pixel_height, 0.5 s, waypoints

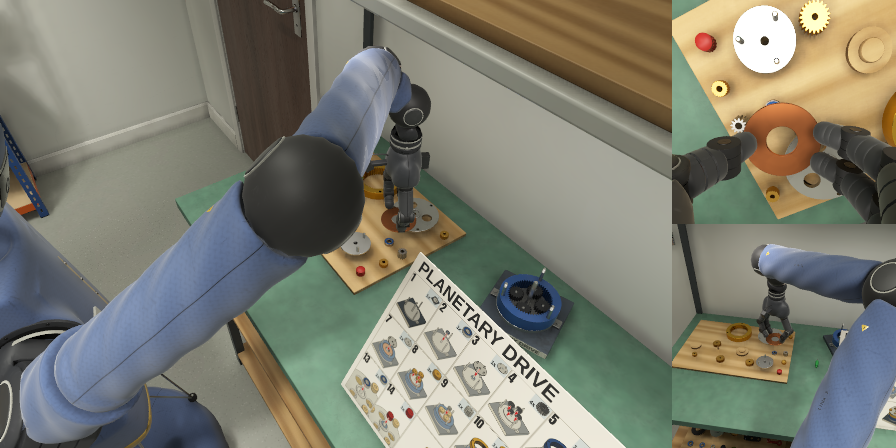R 121 752 783, 0 100 1, -7 -1 100, 49, tips 0 -36 176, 15 36 178, -15 36 178. Base. Camera 844, -1 71 71, 100 2 0

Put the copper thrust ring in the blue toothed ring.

R485243129499503500485t500516496i500488497m500487497 B500500500
